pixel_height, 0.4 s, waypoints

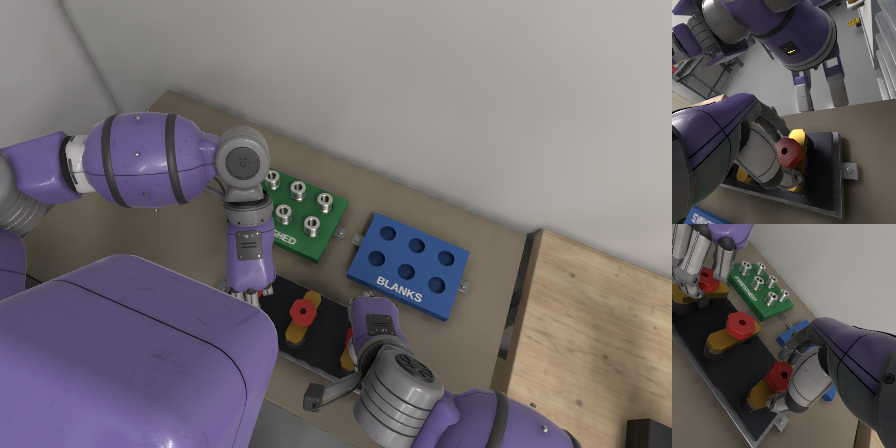R 76 612 142, 0 100 -2, 2 2 100, 53, tips 15 13 124, 24 80 125, 6 82 125, -10 41 61. L -96 613 222, -1 100 1, -11 -1 99, 52, tips 15 -13 125, 24 -80 125, 6 -80 125, -10 -40 62. Camera 709, 6 87 48, 100 -7 0

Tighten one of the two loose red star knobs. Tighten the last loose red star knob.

R358337099501412501499t500500500i500499501m501498500r500499505 L248285097500411499499t500499500i500501500m500499500r500500504
